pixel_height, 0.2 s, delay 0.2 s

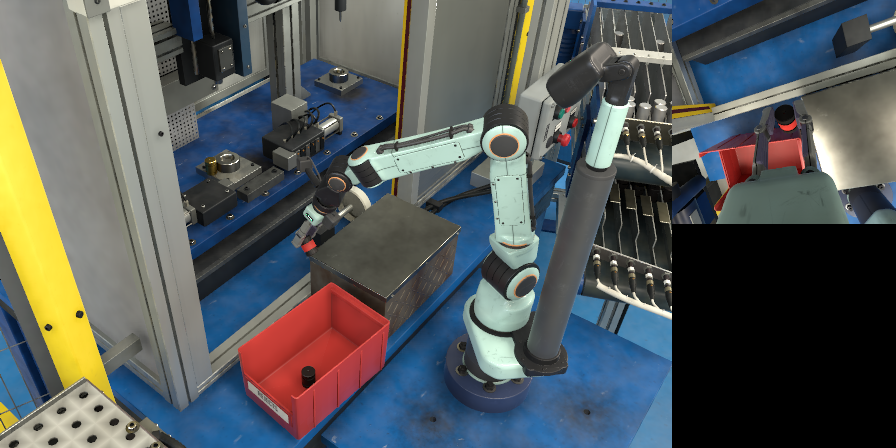R -55 806 961, -34 90 29, 67 1 74, 25. Camera 1017, 0 63 78, 100 0 0

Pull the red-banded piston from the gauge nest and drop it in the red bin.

R323281193482502477491
